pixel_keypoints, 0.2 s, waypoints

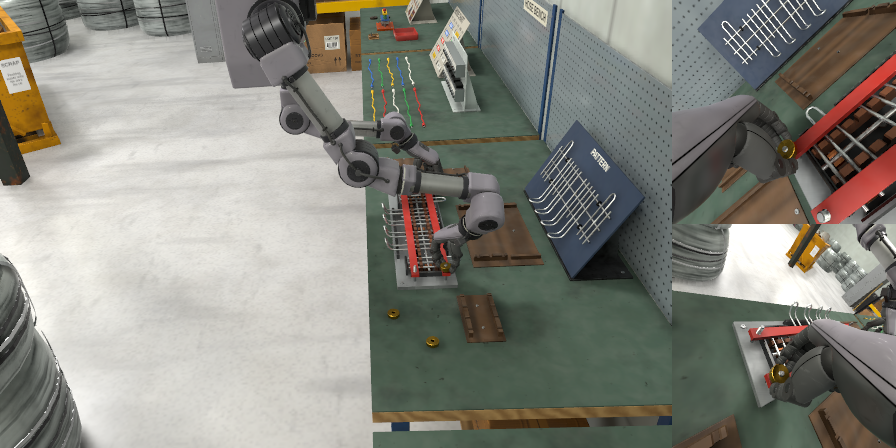R 287 106 1496, 7 85 53, -63 -37 69, 25, tips 15 26 125, 22 68 126, 5 66 126, -11 40 66, -27 37 59. L 299 -137 1891, 7 85 52, -98 -3 18, 25, tips 15 -27 125, 22 -68 126, 5 -67 126, -11 -40 66, -27 -38 59. Base. Camera 955, -7 -85 -52

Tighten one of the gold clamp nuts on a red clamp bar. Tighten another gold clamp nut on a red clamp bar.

R610501500608565502608555497t502514496i499490498m500492497r500500496l500500497 L589387500586434503592439497t501487497i499511498m500510497r500500496l500500497 B500500500
